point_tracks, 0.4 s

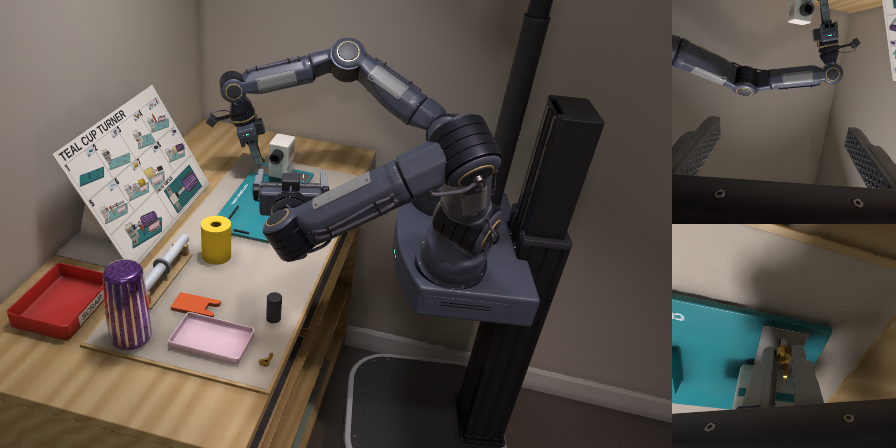R -220 -183 1763, 23 79 57, -11 -56 82, 13. L -86 -93 1223, -4 -49 87, -100 -2 -6, 110. Base. Camera 892, 9 -83 -55
0: (244.0, 120.5, 1.695)
1: (257.1, 160.9, 1.750)
2: (257.0, 155.4, 1.776)
10: (289.5, 204.5, 1.119)
11: (257.6, 175.0, 1.219)
12: (324.1, 176.6, 1.226)
base: (0.000, 0.000, 0.000)

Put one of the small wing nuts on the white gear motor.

0: (244.6, 123.9, 1.702)
1: (257.3, 163.2, 1.761)
2: (257.2, 159.8, 1.778)
10: (289.6, 204.5, 1.118)
11: (257.6, 174.9, 1.219)
12: (324.1, 176.6, 1.226)
